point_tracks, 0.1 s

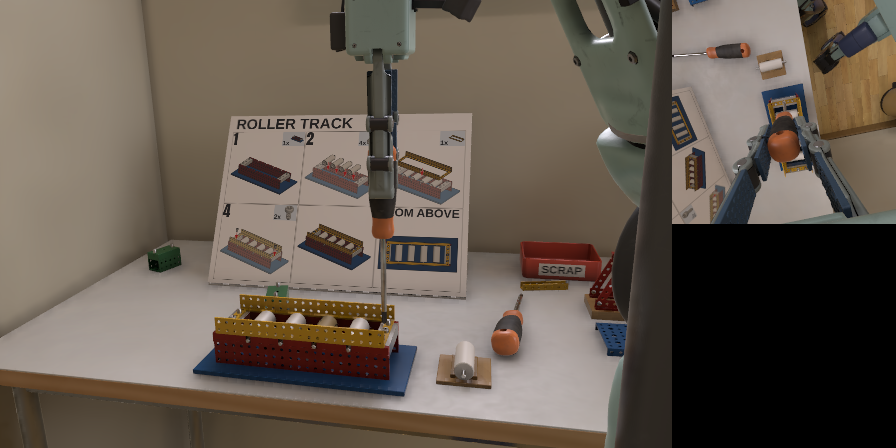R 51 -53 631, 3 96 27, -19 27 -94, 31. Base. Camera 347, -3 -97 -26
0: (381.7, 56.2, 0.599)
1: (385.3, 168.8, 0.655)
2: (379.8, 177.7, 0.607)
base: (0.000, 0.000, 0.000)

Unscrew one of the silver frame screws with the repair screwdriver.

0: (381.6, 61.5, 0.602)
1: (385.1, 174.0, 0.653)
2: (380.6, 181.3, 0.614)
